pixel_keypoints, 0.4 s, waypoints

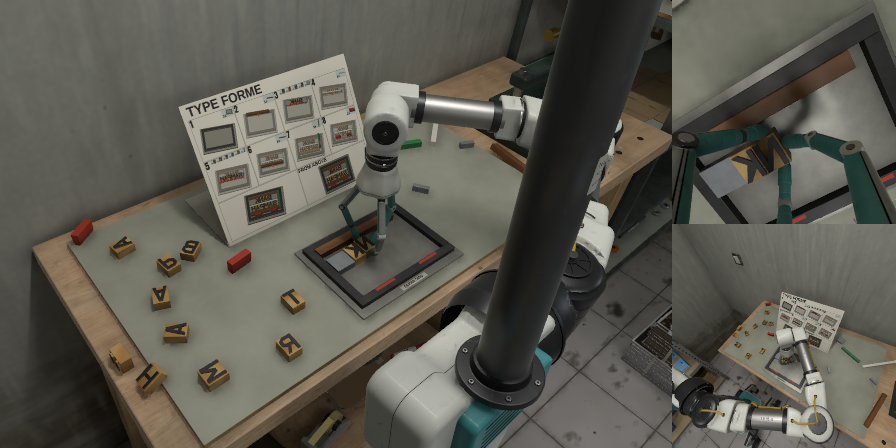R 72 37 1182, -6 74 67, 94 27 -22, 26, tips 0 -28 199, 3 2 199, -23 15 199. Base. Camera 854, 5 -74 -67

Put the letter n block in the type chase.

R539459499521520500545530499t500498500i502501500m499500500 B500500500
